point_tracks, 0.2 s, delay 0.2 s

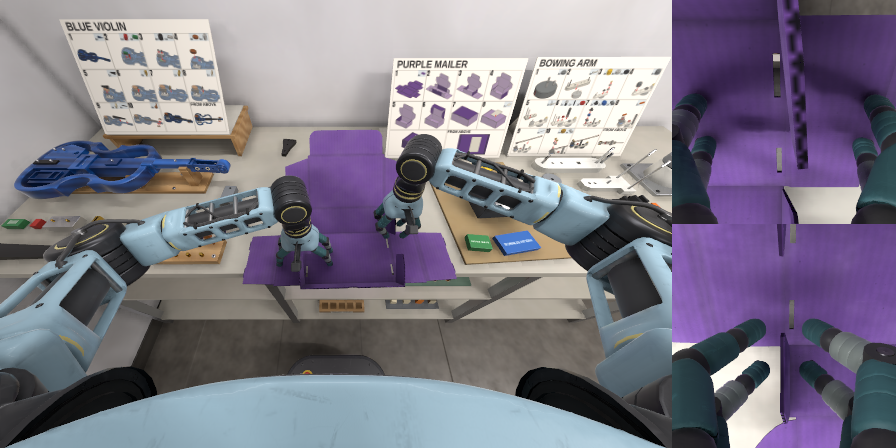R 150 12 582, 0 58 82, -100 2 -1, 25, tips 19 -20 131, 19 21 130, -19 20 131, -19 -19 131. L -80 83 584, 1 57 82, -100 1 0, 112, tips 19 65 131, 19 -64 131, -19 -64 131, -19 65 131. Base. Head 0 55. Camera 541, 0 -57 -82
0: (404.1, 196.4, 0.484)
1: (401.3, 227.3, 0.582)
2: (384.0, 227.7, 0.582)
3: (0.019, -0.020, 0.131)
4: (0.019, 0.021, 0.130)
5: (-0.019, 0.020, 0.131)
6: (-0.019, -0.019, 0.131)
10: (297.8, 230.0, 0.486)
11: (279.1, 255.2, 0.584)
12: (329.6, 254.8, 0.584)
13: (0.019, 0.065, 0.131)
14: (0.019, -0.064, 0.131)
15: (-0.019, -0.064, 0.131)
16: (-0.019, 0.065, 0.131)
base: (0.000, 0.000, 0.000)
head: (0.001, 0.959)

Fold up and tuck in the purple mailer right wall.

0: (403.0, 198.6, 0.490)
1: (397.3, 228.8, 0.588)
2: (386.3, 229.1, 0.588)
3: (0.019, -0.014, 0.131)
4: (0.019, 0.014, 0.131)
5: (-0.019, 0.014, 0.130)
6: (-0.019, -0.012, 0.130)
10: (298.2, 232.6, 0.495)
11: (280.0, 257.1, 0.593)
12: (328.9, 256.9, 0.593)
13: (0.018, 0.063, 0.131)
14: (0.019, -0.062, 0.132)
15: (-0.019, -0.063, 0.132)
16: (-0.019, 0.062, 0.132)
base: (0.000, 0.000, -0.001)
